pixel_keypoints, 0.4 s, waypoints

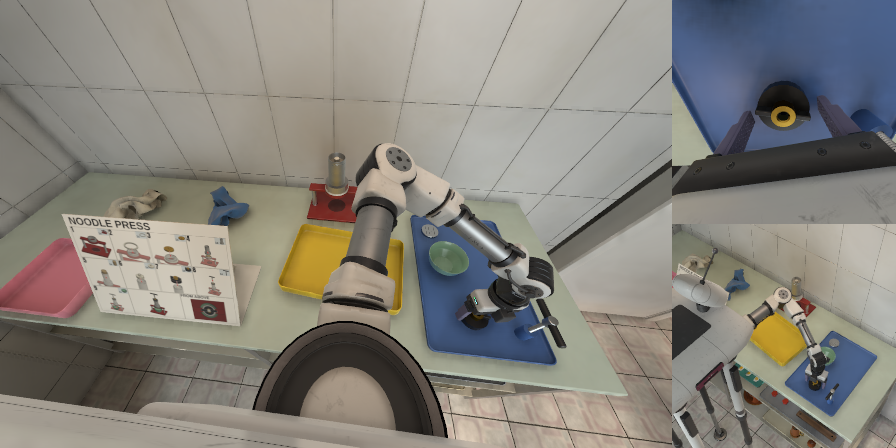R 392 251 622, 0 64 77, 100 -4 4, 88. Base. Camera 1472, 0 -64 -77

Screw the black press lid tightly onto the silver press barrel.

R659611520619637518654634517
